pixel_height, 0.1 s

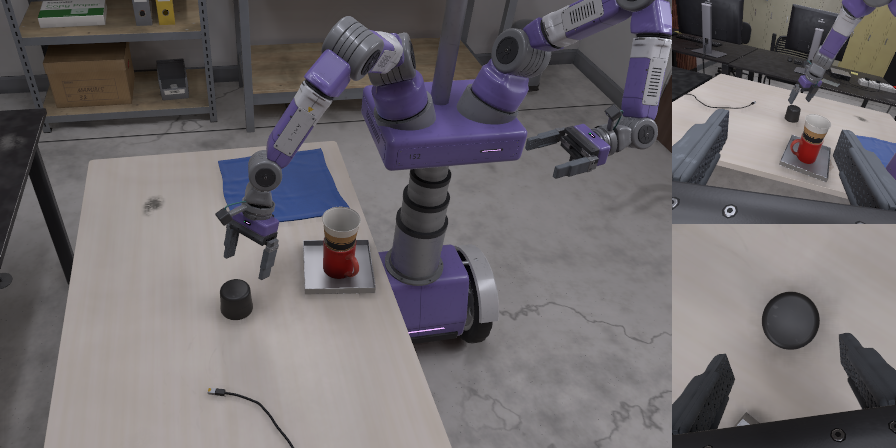R -154 954 956, -19 95 -25, -80 0 60, 94. L 477 715 1060, -94 11 -33, -33 -1 94, 94. Camera 1084, 3 66 75, 100 -5 0

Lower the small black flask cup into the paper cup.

R241266120500500500500 L545156369
